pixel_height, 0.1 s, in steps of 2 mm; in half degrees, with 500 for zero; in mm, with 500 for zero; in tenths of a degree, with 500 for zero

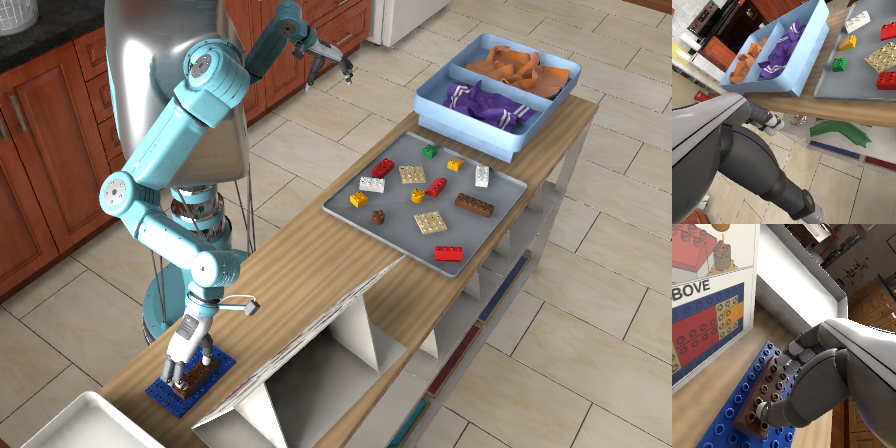R -246 1091 683, 0 100 -2, -60 -1 -80, 50, tips 15 14 124, 21 80 125, 4 79 125. L 6 965 1510, 0 100 0, -94 0 -34, 96, tips 15 12 123, 21 -106 124, 4 -106 125. Base. Camera 1915, 2 71 71, 100 -3 0

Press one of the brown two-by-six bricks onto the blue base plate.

R193374403502500500501i500500500m500500500 L328083475500500500500 B500500500
